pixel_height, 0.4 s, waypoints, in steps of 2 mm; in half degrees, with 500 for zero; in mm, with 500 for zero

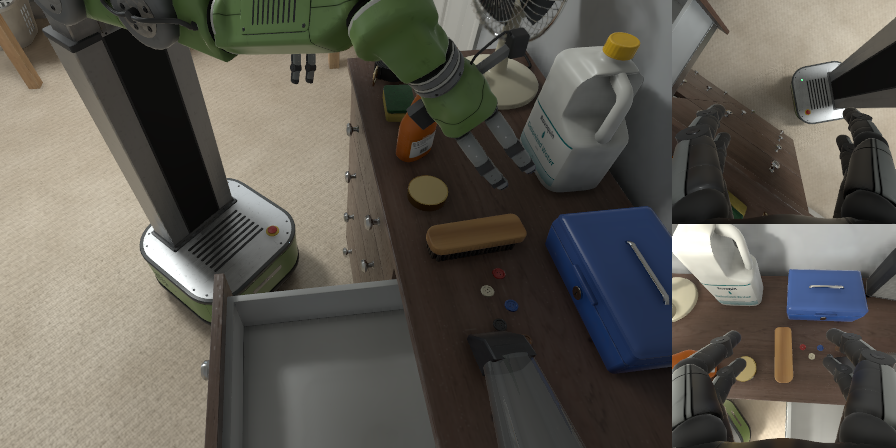R 209 391 430, 64 76 12, 19 0 -98, 96, tips 18 -56 147, 18 56 147, -18 55 147, -18 -56 147. L -111 503 793, -26 93 -26, -65 3 76, 126, tips 18 74 147, 18 -74 147, -18 -74 147, -18 74 147. Camera 1505, 0 80 60, 100 0 0

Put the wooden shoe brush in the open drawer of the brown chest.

R475191507500500500501t500500501i500500500m500501500r500500500 L284100452500500500500
